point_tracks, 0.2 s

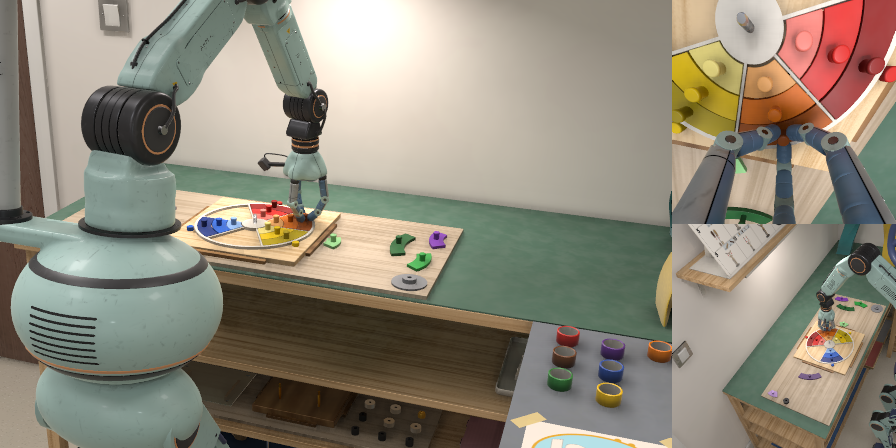R -70 -21 1958, -2 93 37, 54 -30 79, 9, tips 0 -13 146, 10 6 146, -11 7 146. Base. Camera 734, 2 -93 -36
0: (304.1, 162.0, 1.914)
1: (299.9, 215.5, 1.947)
2: (307.4, 211.7, 1.970)
3: (0.000, -0.013, 0.146)
4: (0.010, 0.006, 0.146)
5: (-0.011, 0.007, 0.146)
base: (0.000, 0.000, 0.000)

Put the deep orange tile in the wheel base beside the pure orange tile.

0: (304.0, 163.0, 1.915)
1: (298.8, 217.0, 1.944)
2: (308.2, 212.2, 1.973)
3: (0.000, -0.016, 0.146)
4: (0.014, 0.008, 0.146)
5: (-0.015, 0.008, 0.146)
